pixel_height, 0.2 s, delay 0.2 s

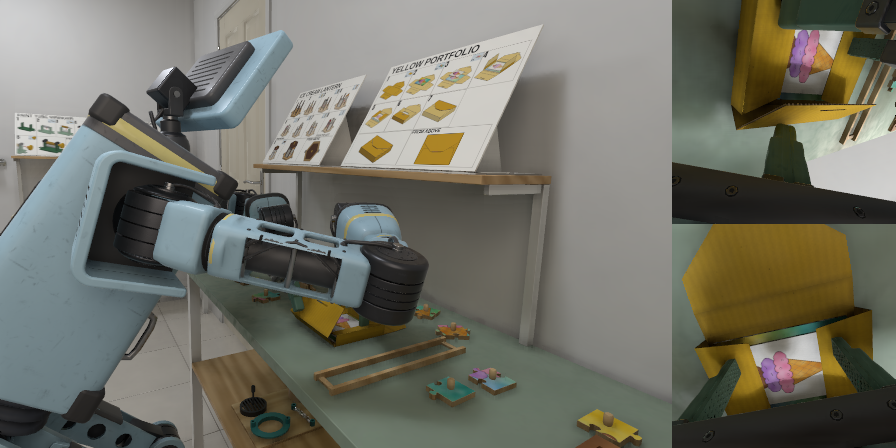R 38 326 859, 0 100 1, 53 1 -85, 100. L -74 309 843, 30 82 -49, 43 -57 -70, 0. Base. Camera 355, 0 15 99, 100 -3 0

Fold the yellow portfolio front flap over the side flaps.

R348314021499500501501 L305304043500500500501 B500500500
